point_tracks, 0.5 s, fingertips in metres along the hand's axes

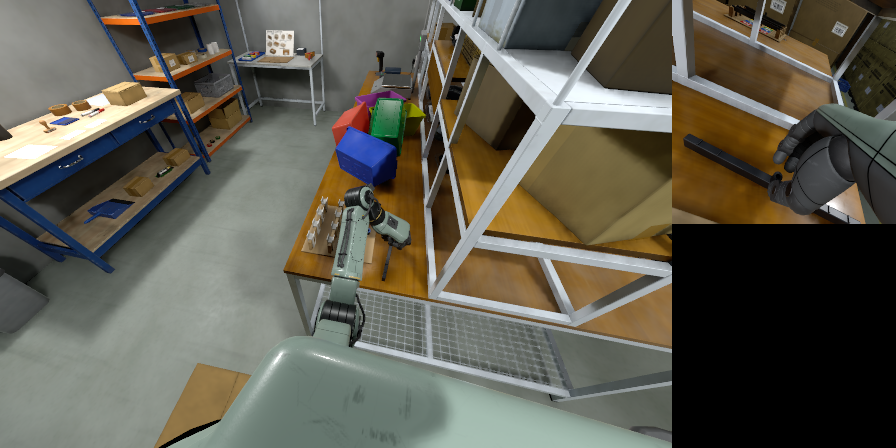R 209 57 854, 8 51 85, 95 23 -23, 22, tips 20 36 148, 31 77 150, 8 77 150, -13 48 80. Base. Head -75 48. Camera 728, -1 -67 -74
0: (396.2, 221.7, 0.751)
1: (385.8, 237.1, 0.858)
2: (397.1, 239.9, 0.849)
3 thumb: (0.020, 0.036, 0.148)
4 index: (0.031, 0.077, 0.150)
5 middle: (0.008, 0.077, 0.150)
6 ring: (-0.013, 0.048, 0.080)
base: (0.000, 0.000, 0.000)
head: (-1.305, 0.834)

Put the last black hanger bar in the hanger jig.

0: (395.9, 225.6, 0.762)
1: (386.9, 240.6, 0.869)
2: (395.8, 242.8, 0.861)
3 thumb: (0.020, 0.039, 0.148)
4 index: (0.031, 0.073, 0.150)
5 middle: (0.008, 0.072, 0.149)
